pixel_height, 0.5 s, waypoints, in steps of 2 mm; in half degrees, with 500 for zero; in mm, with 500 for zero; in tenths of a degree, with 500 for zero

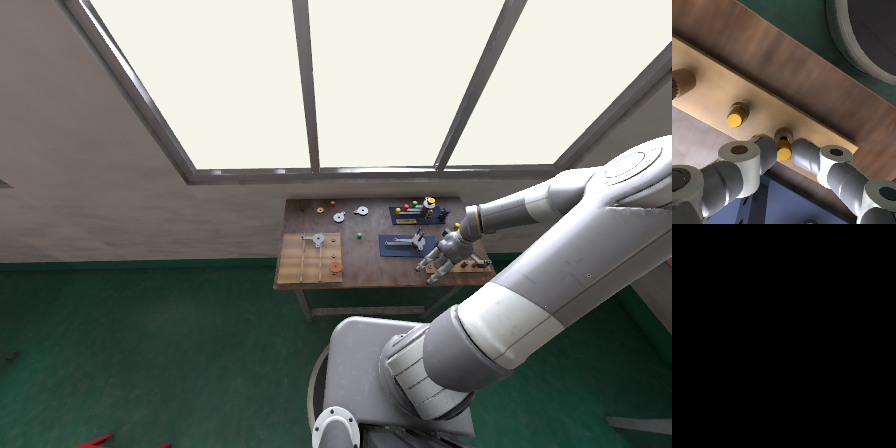R 419 794 396, 0 100 0, -86 0 -51, 7, tips 0 -16 175, 30 99 175, 0 14 177, -30 96 175. Base. Camera 1595, 0 81 59, 100 0 0

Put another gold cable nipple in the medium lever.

R443261404500500500493t500506498i500499501m500489496r500498501 B500500500
